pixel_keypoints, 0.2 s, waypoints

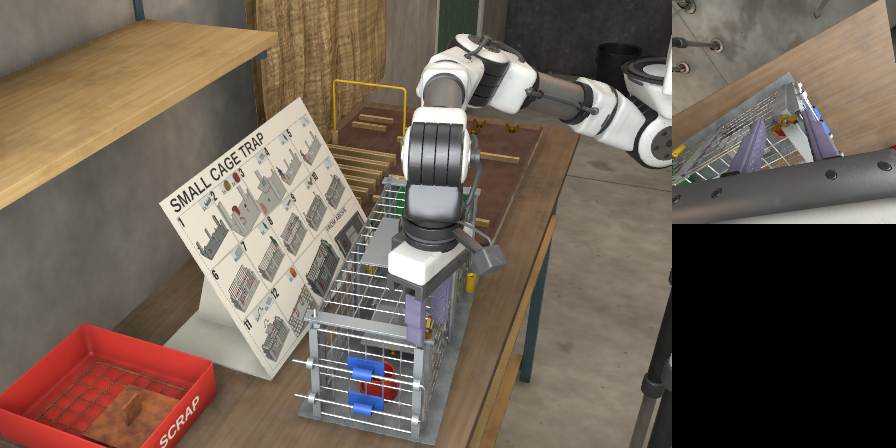R 111 119 879, 2 86 51, -61 41 -67, 43. Base. Camera 732, -2 -86 -51

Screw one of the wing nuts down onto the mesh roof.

R594519500604625502575666498 B500500500
